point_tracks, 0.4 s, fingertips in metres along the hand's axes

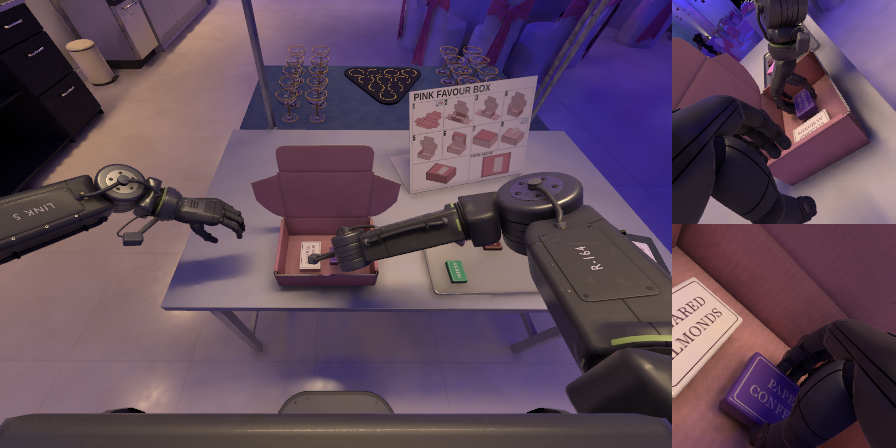R 18 78 702, 0 60 80, -1 -80 60, 44, tips 13 8 105, 18 65 105, 4 65 106, -10 65 102, -23 61 91. L -241 28 579, 17 57 81, -97 24 4, 44, tips 13 -11 104, 17 -68 105, 4 -68 105, -10 -68 102, -23 -70 92. Base. Head 0 53. Camera 1414, 0 -60 -80
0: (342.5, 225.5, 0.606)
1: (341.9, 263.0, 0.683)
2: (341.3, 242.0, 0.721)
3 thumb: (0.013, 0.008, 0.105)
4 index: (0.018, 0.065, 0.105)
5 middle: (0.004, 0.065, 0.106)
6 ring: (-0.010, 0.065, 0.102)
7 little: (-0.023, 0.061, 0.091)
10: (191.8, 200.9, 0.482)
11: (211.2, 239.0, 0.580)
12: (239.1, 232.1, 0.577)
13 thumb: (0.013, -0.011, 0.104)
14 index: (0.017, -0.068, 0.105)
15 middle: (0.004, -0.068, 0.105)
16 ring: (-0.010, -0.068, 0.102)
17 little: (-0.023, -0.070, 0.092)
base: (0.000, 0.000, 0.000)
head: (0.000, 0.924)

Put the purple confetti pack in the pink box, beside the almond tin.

0: (342.8, 227.4, 0.610)
1: (342.1, 261.9, 0.691)
2: (341.6, 245.8, 0.721)
3 thumb: (0.012, 0.023, 0.103)
4 index: (0.017, 0.057, 0.104)
5 middle: (0.004, 0.061, 0.105)
6 ring: (-0.010, 0.063, 0.101)
10: (191.8, 200.9, 0.482)
11: (211.2, 239.0, 0.580)
12: (239.0, 232.1, 0.577)
17 little: (-0.023, -0.069, 0.092)
